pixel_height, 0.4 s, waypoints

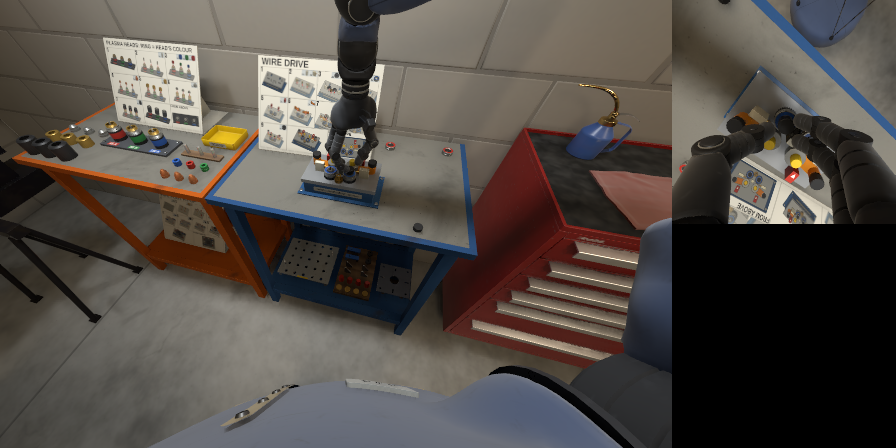R 41 410 560, 0 100 0, -93 0 -36, 22, tips 0 -23 176, 15 22 178, -15 22 178. Base. Camera 535, 0 77 63, 100 0 0

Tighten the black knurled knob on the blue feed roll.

R349159125501407500501t500500500i500500500m500500500 B500500500
